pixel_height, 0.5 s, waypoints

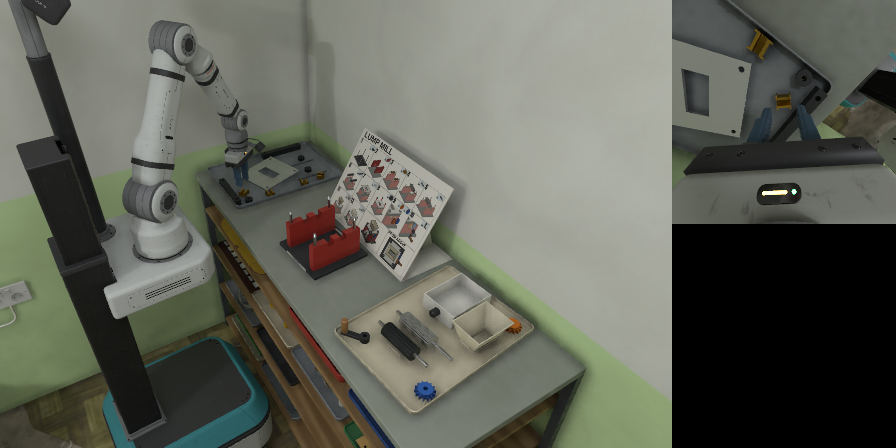R -323 950 1533, 0 100 0, -33 0 -94, 36. Base. Camera 1018, 0 60 80, 100 0 0

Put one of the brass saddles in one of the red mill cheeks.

R243190021 B500500500
